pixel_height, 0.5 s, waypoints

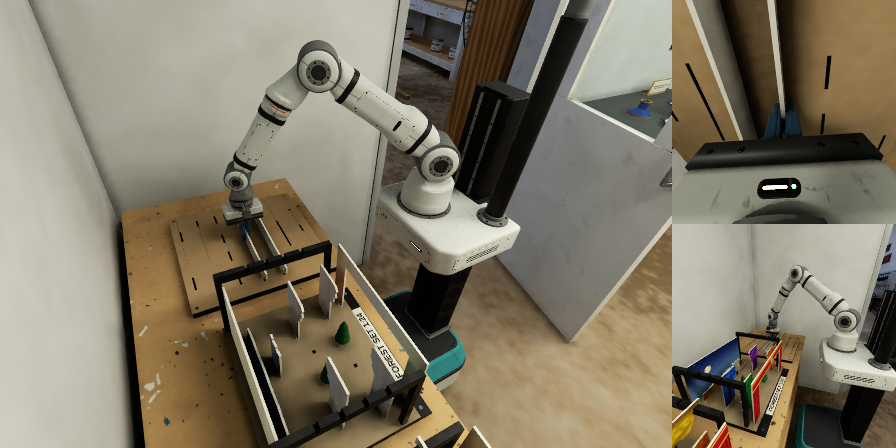R -243 785 884, 0 100 0, -89 0 -45, 4. Base. Camera 816, 4 63 77, 100 -6 0

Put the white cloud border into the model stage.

R242202196500500500496 B500500500
